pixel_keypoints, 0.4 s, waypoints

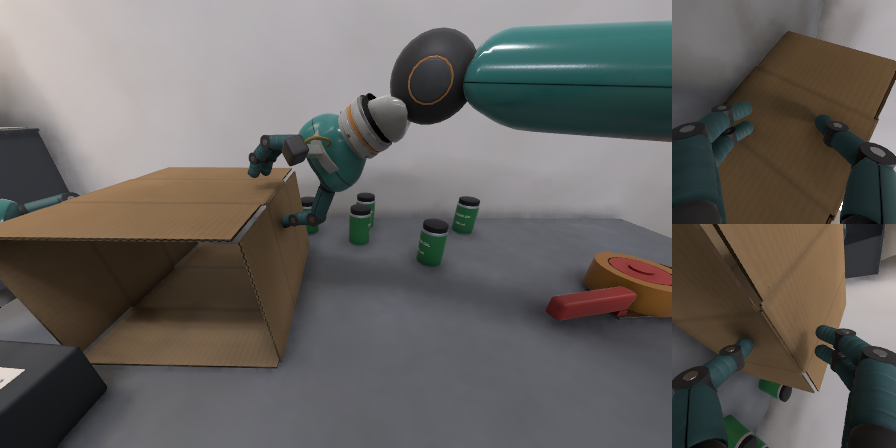R -87 -44 342, -74 36 57, -46 -89 -4, 66, tips 0 -42 145, 12 41 146, -12 41 147. L -369 27 378, 73 14 67, 11 -99 9, 66, tips 0 42 145, 12 -41 146, -12 -41 146. Base. Head 0 26. Camera 1071, 0 -90 -44

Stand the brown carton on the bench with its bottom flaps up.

R529435510463502516458422535t500500500i500500500m500499500 L160514506290486505280569504t500500500i500500500m500500500 B500500500 E502499
